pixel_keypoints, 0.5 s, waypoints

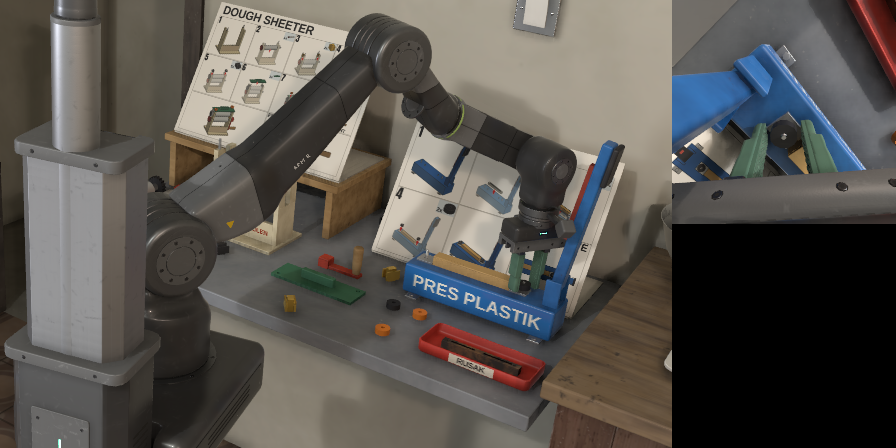R 331 103 1785, -10 91 41, -90 9 -42, 32. Base. Camera 866, 10 -91 -40

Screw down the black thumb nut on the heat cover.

R698492500688576507685594493 B500500500
